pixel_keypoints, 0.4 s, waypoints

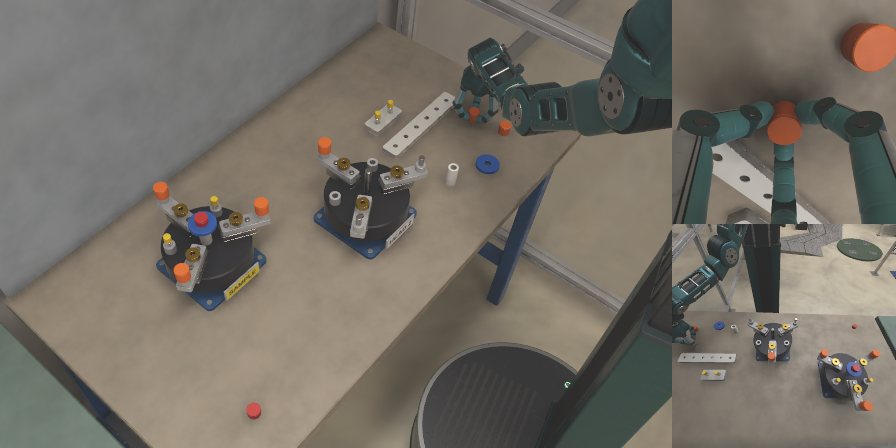R 341 -273 1711, 0 60 80, -28 77 -58, 21, tips 0 -19 152, 17 10 152, -16 9 152. Camera 1221, 1 -60 -80

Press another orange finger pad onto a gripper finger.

R646255470639307471636321473t500528483i465480472m535480472
